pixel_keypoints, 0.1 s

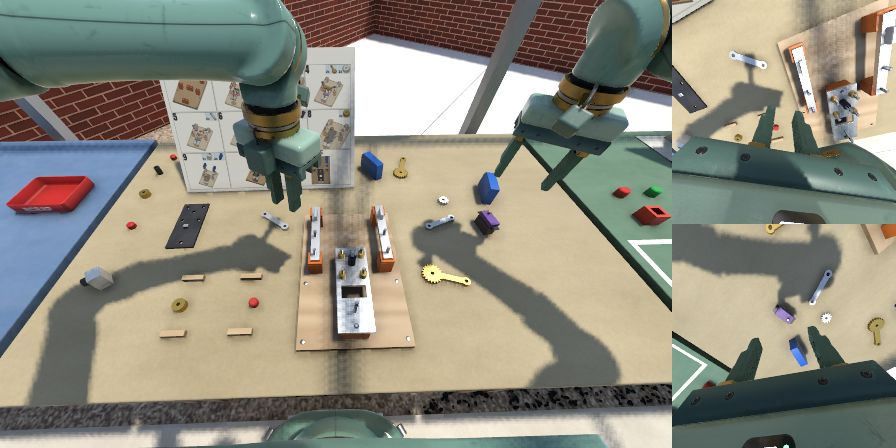R 329 -85 422, 0 62 78, -88 -37 30, 65. L -82 -41 397, -4 68 73, 86 40 -32, 25. Base. Camera 432, 0 -62 -78

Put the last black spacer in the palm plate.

R739324501713438501660415501 L414342559433456538418437548 B500500500
